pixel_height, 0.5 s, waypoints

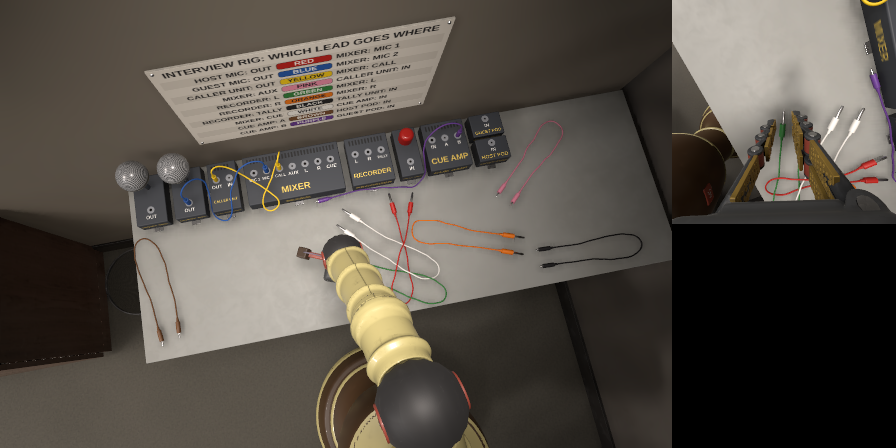R -12 1205 142, -7 100 2, 17 -1 99, 26. Base. Camera 1294, -1 98 21, 100 1 0

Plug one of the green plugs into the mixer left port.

R332267089508387498500 B500500500
